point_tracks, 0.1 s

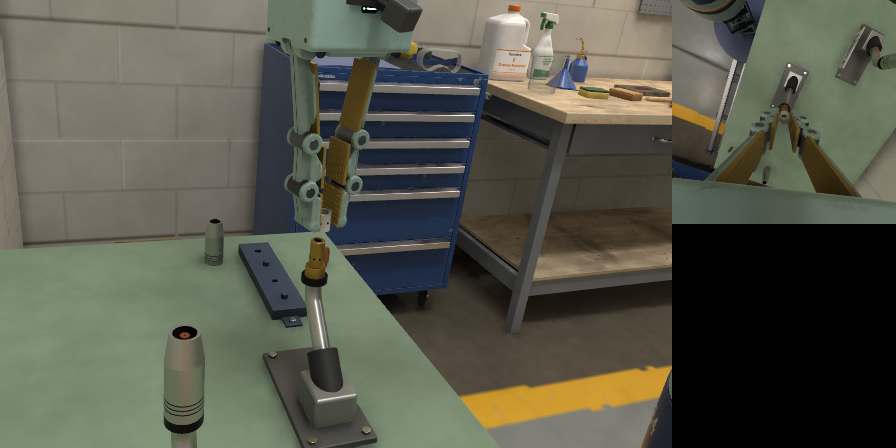R -15 -21 655, -10 91 39, -81 15 -57, 20. Camera 461, 11 -91 -39
0: (332.8, 89.7, 0.608)
1: (336.5, 200.4, 0.667)
2: (305.2, 205.5, 0.644)

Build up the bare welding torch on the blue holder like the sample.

0: (332.2, 94.8, 0.610)
1: (333.8, 205.0, 0.667)
2: (307.0, 209.6, 0.647)
